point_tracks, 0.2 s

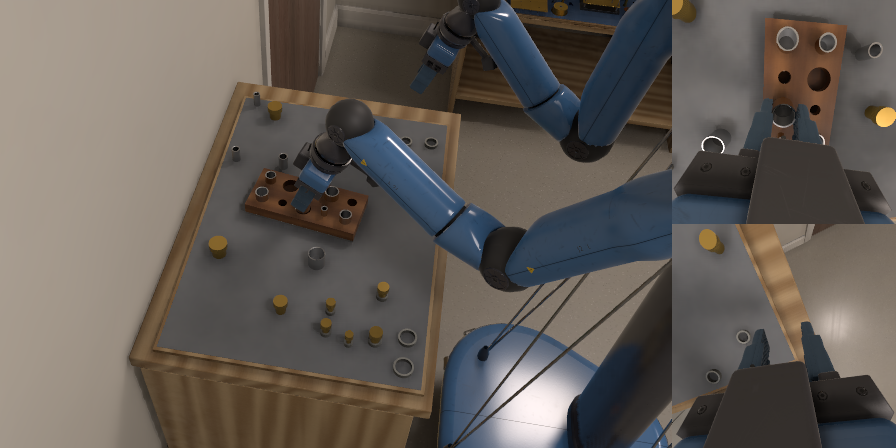R 172 -289 1469, -35 48 80, 39 -71 59, 40. L -56 -49 1321, -35 48 81, 41 -70 59, 27. Base. Camera 1070, 4 -63 -78
0: (450.3, 36.2, 1.372)
1: (416.8, 86.5, 1.451)
2: (426.3, 68.6, 1.486)
10: (326.2, 158.8, 1.224)
11: (309.4, 186.8, 1.335)
12: (297.9, 204.6, 1.307)
base: (0.000, 0.000, 0.000)

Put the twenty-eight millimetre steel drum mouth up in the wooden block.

10: (326.3, 160.0, 1.226)
11: (308.7, 190.0, 1.334)
12: (299.7, 204.0, 1.312)
